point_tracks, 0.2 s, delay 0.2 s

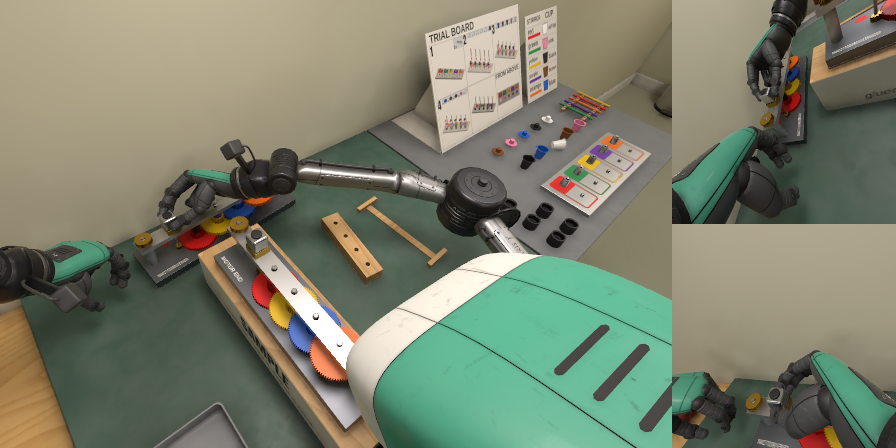R -294 -12 671, -67 75 1, -67 -60 44, 19, tips 15 28 124, 23 62 126, 7 62 125, -10 43 56, -22 42 51. L -373 111 612, -8 66 75, -26 71 -65, 32, tips 15 -23 124, 23 -70 125, 6 -70 126, -10 -41 66, -22 -40 59. Base. Camera 621, 8 -66 -75
0: (215.3, 166.4, 0.670)
1: (176.1, 222.8, 0.663)
2: (165.8, 210.1, 0.680)
3: (0.015, 0.028, 0.124)
4: (0.023, 0.062, 0.126)
5: (0.007, 0.062, 0.125)
6: (-0.010, 0.043, 0.056)
7: (-0.022, 0.042, 0.051)
10: (74.9, 246.3, 0.522)
11: (96.4, 304.5, 0.595)
12: (117.2, 278.4, 0.629)
13: (0.015, -0.023, 0.124)
14: (0.023, -0.070, 0.125)
15: (0.006, -0.070, 0.126)
16: (-0.010, -0.041, 0.066)
17: (-0.022, -0.040, 0.059)
base: (0.000, 0.000, 0.000)

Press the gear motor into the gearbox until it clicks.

0: (215.4, 165.0, 0.669)
1: (174.2, 219.1, 0.664)
2: (167.9, 211.3, 0.675)
3: (0.019, 0.063, 0.109)
4: (0.020, 0.040, 0.117)
5: (0.006, 0.049, 0.119)
7: (-0.021, 0.041, 0.052)
10: (74.7, 246.2, 0.522)
11: (96.2, 304.5, 0.595)
12: (117.2, 278.1, 0.629)
14: (0.024, -0.070, 0.125)
17: (-0.021, -0.039, 0.059)
